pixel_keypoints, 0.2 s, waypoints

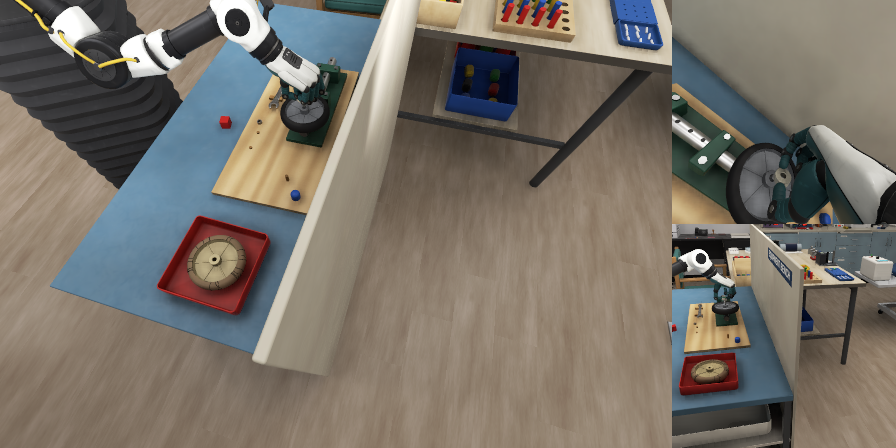R -71 -294 740, 2 45 89, 98 16 -11, 14, tips 16 19 107, 21 52 109, 6 44 64, -10 42 57, -22 42 52. Base. Camera 647, -2 -45 -89

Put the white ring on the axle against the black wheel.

R464252508466319506474321508t500503499i499494496m500500500r500500500l501499501 B500500500
